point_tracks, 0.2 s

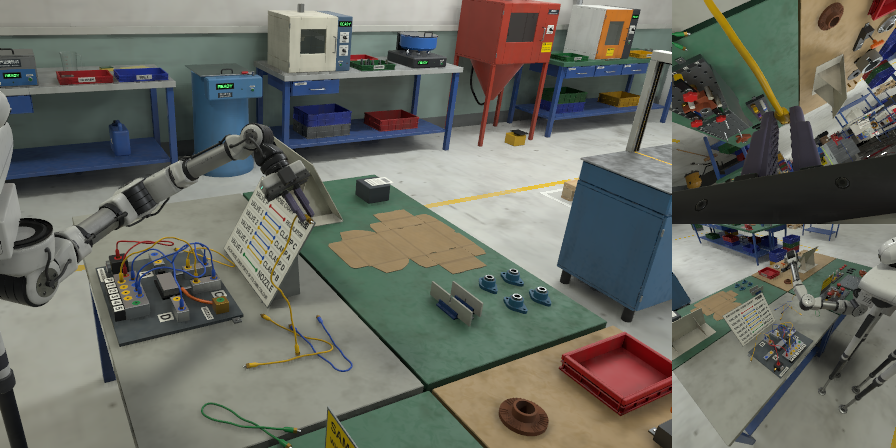R -72 -23 1367, 53 83 -14, 81 -46 36, 13. Base. Camera 1003, 5 -90 -43
0: (278.3, 171.7, 1.383)
1: (299.0, 216.6, 1.361)
2: (310.4, 210.3, 1.373)
base: (0.000, 0.000, 0.000)

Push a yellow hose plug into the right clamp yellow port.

0: (278.3, 171.7, 1.383)
1: (301.1, 215.4, 1.363)
2: (308.3, 211.4, 1.370)
